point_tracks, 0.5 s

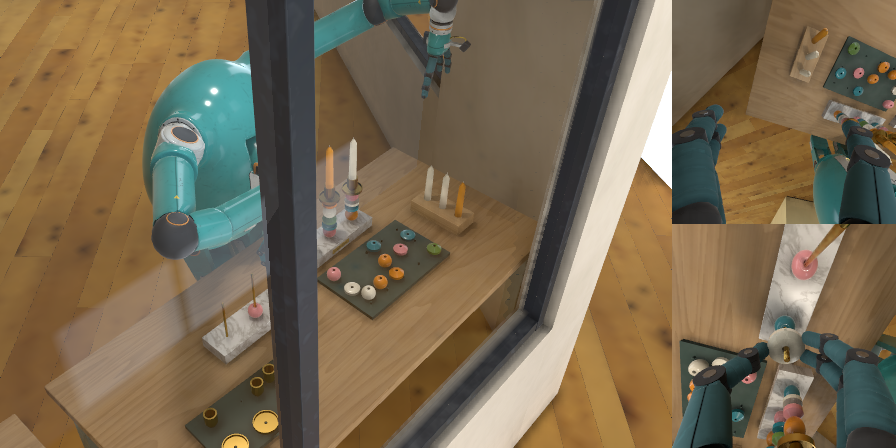R -133 104 1826, -1 75 66, -92 -26 28, 33, tips 0 -24 146, 12 27 146, -12 25 146. L 269 -393 2000, -1 75 67, -44 59 -67, 126, tips 0 75 145, 12 -74 147, -12 -74 147. Base. Camera 1432, 1 -75 -67
0: (279.7, 229.1, 1.747)
1: (291.1, 268.0, 1.819)
2: (271.8, 262.0, 1.833)
3: (0.000, -0.024, 0.146)
4: (0.012, 0.027, 0.146)
5: (-0.012, 0.025, 0.146)
10: (438.3, 38.5, 1.920)
11: (424.2, 91.5, 1.951)
12: (442.8, 66.7, 2.049)
13: (0.000, 0.075, 0.145)
14: (0.012, -0.074, 0.147)
15: (-0.012, -0.074, 0.147)
base: (0.000, 0.000, 0.000)

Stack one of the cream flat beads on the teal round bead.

0: (279.9, 233.1, 1.755)
1: (288.6, 270.8, 1.829)
2: (274.7, 266.4, 1.840)
3: (0.000, -0.016, 0.143)
4: (0.012, 0.020, 0.145)
5: (-0.012, 0.017, 0.145)
